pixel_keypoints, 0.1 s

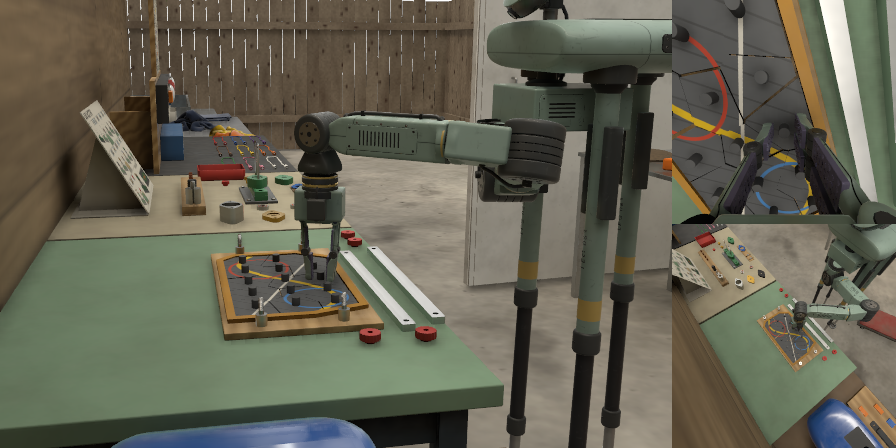R -28 81 1400, 0 97 22, 99 3 -14, 26. Base. Camera 428, 0 -97 -22

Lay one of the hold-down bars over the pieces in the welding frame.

R483461499468558499499560498 B500500500
